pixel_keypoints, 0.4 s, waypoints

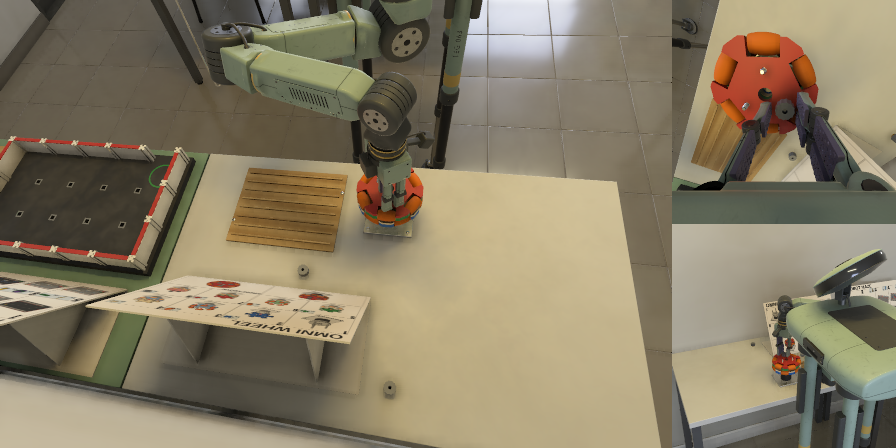R 104 -61 822, 12 47 88, 37 80 -48, 32. Base. Camera 838, -12 -47 -88

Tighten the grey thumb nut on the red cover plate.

R550398500546448490554457511 B499500500
